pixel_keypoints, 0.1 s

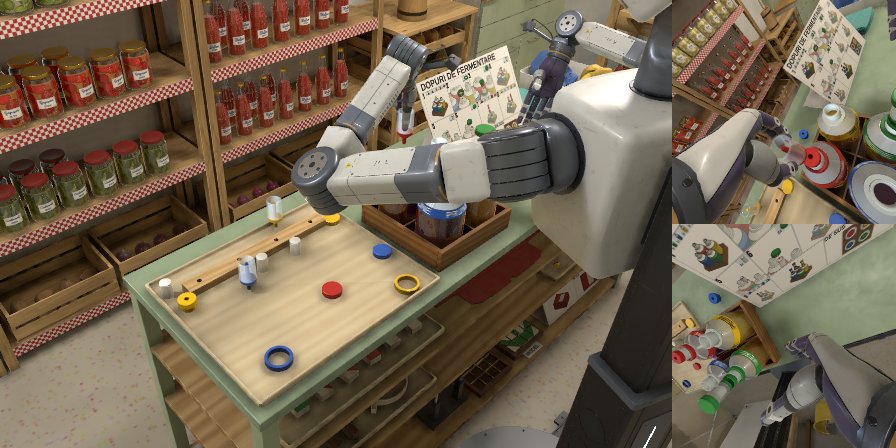R 488 -300 1541, -48 76 -44, -2 50 87, 96, tips 15 -12 123, 21 106 124, 4 106 125, -13 107 122, -28 104 102. L 157 -241 1410, 4 80 60, 4 60 -80, 29, tips 15 -23 124, 24 -68 126, 6 -66 125, -10 -43 56, -22 -42 50. Base. Camera 963, 0 -80 -61

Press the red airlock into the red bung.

R706277500697299500684344500 L570282509569359513567348504t503473492i498516495m499511495r500500500l501500500 B500500500
